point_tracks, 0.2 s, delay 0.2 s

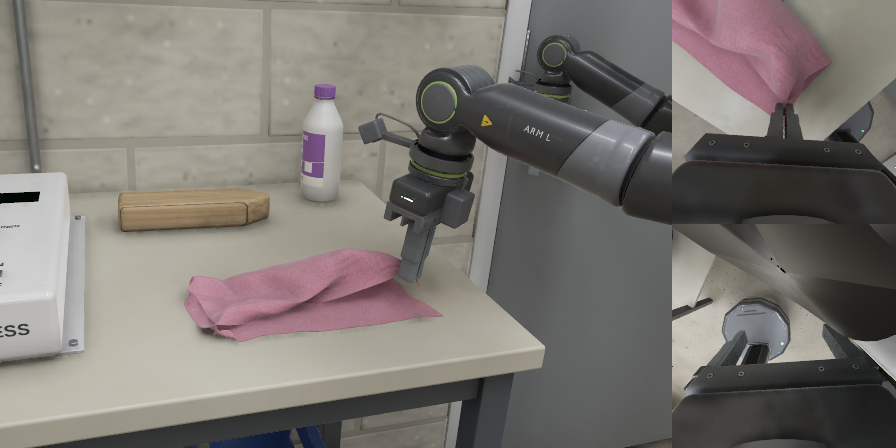R 398 -121 1329, -6 93 37, 44 -31 84, 110. L 88 53 804, -18 88 44, 58 -26 77, 2. Camera 1207, 6 -93 -37
0: (549.6, 99.7, 1.285)
1: (532.4, 169.0, 1.275)
2: (545.3, 153.6, 1.384)
10: (434.9, 174.9, 0.751)
11: (414.6, 264.8, 0.813)
12: (405.1, 270.8, 0.795)

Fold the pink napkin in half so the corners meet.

0: (549.5, 99.7, 1.286)
1: (532.2, 169.0, 1.275)
2: (545.1, 153.7, 1.385)
10: (448.2, 177.2, 0.745)
11: (424.7, 266.1, 0.809)
12: (415.2, 273.6, 0.788)
